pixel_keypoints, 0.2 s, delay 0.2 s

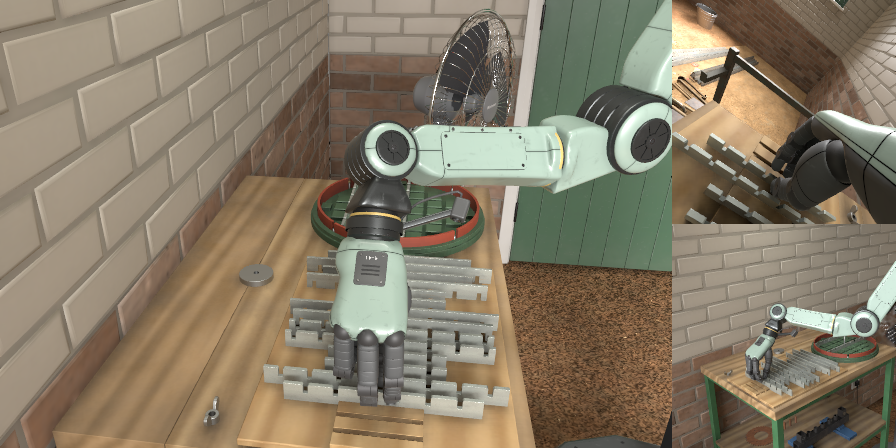R 52 182 702, 1 90 44, -16 44 -89, 8, tips 20 43 149, 31 70 150, 8 70 150, -13 48 79. Base. Camera 514, -1 -90 -44

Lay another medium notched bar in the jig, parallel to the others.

R548611505546728507543756502t500500500i500500500m500500500r500500500 B500500500
